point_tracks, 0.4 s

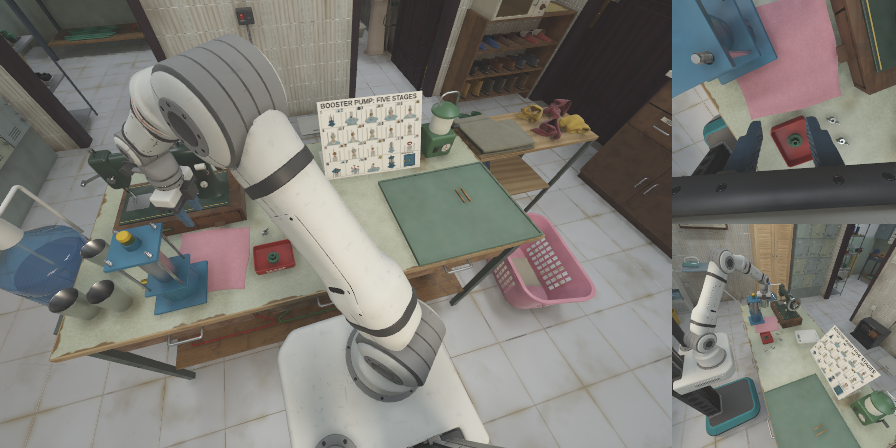R -377 -25 695, -1 59 81, 7 -81 59, 45. Base. Camera 801, 0 -59 -81
0: (168.8, 180.6, 0.598)
1: (186.7, 223.3, 0.676)
2: (196.4, 204.0, 0.714)
base: (0.000, 0.000, 0.000)

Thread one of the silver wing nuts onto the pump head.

0: (212.1, 187.7, 0.687)
1: (222.4, 224.5, 0.766)
2: (232.1, 207.6, 0.803)
